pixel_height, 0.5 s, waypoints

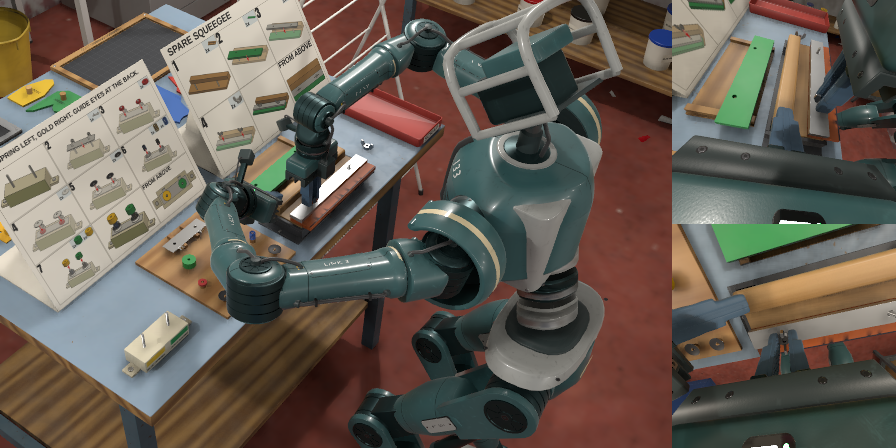R 10 1160 1281, 0 100 0, 57 0 82, 14. L -60 1164 1278, 47 55 70, 83 1 -56, 0. Base. Camera 1227, 4 69 72, 100 -5 0

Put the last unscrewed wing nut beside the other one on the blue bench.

R310191078500500500486 L274198061499500500500
